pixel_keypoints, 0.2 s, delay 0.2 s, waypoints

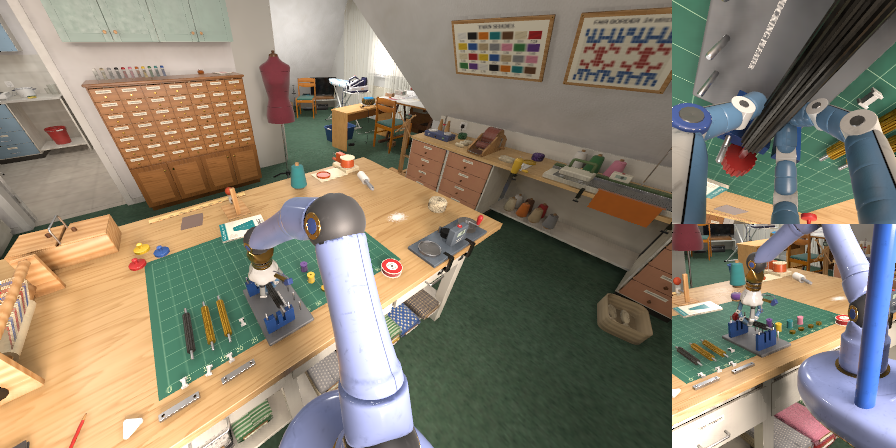R -233 214 825, -12 68 72, -82 34 -46, 14, tips 0 -24 146, 8 7 143, -8 7 142. Camera 749, 0 -80 -60

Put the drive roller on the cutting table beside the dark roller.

R426557483432586481426590489t500523488i500485495m499486497
